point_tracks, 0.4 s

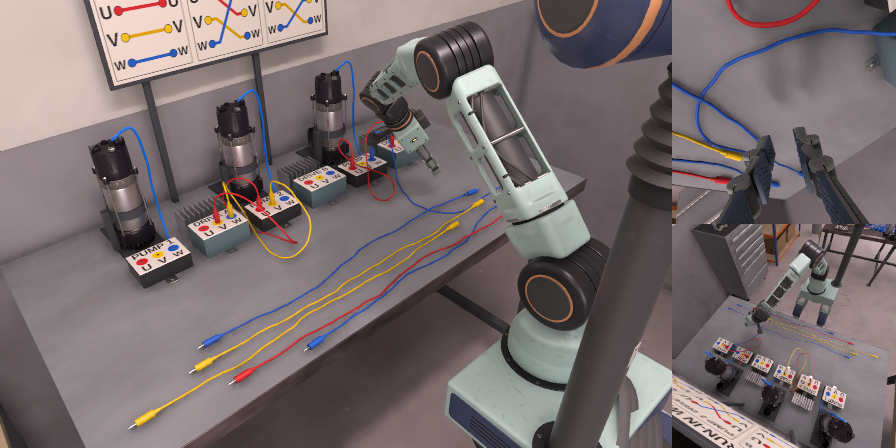R 243 -149 1303, 53 47 70, -28 -68 67, 25. Base. Camera 715, -4 -82 -56
0: (410.9, 135.5, 1.219)
1: (435.2, 169.1, 1.288)
2: (427.9, 158.3, 1.318)
base: (0.000, 0.000, 0.000)

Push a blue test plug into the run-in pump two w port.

0: (422.2, 160.5, 1.221)
1: (454.7, 184.2, 1.284)
2: (443.5, 176.2, 1.317)
